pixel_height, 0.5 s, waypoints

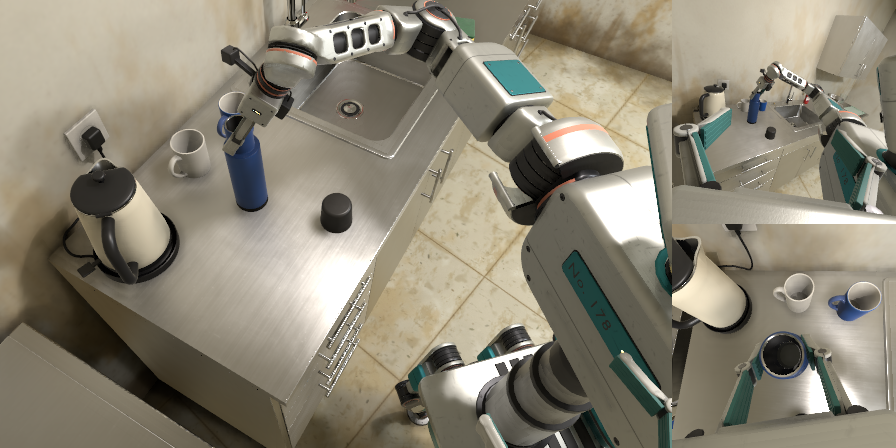R -183 768 712, -48 87 12, 24 0 97, 55. L 224 502 138, -36 14 92, 93 -5 37, 144. Camera 990, 2 84 55, 100 -2 0

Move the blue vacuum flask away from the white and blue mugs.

R240139240500496500490 L550386488
